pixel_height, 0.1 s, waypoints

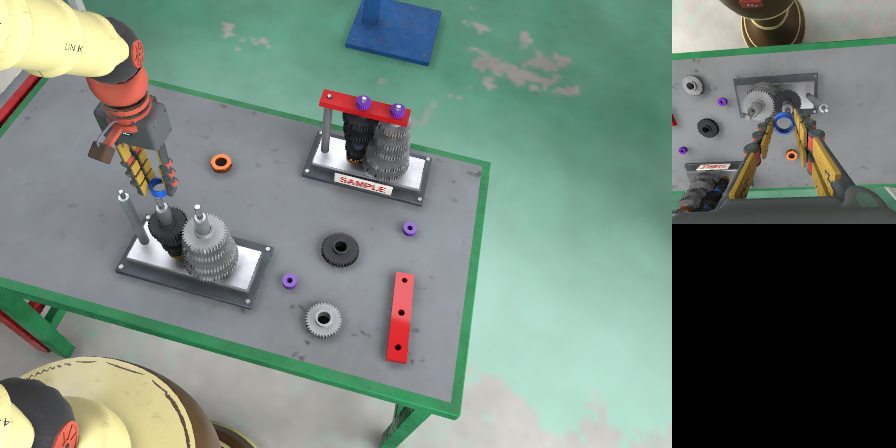R -256 738 533, 1 100 -1, -96 1 27, 33. Base. Camera 1007, 6 85 53, 100 -7 0

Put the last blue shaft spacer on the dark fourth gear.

R152182267500499501491 B500501500
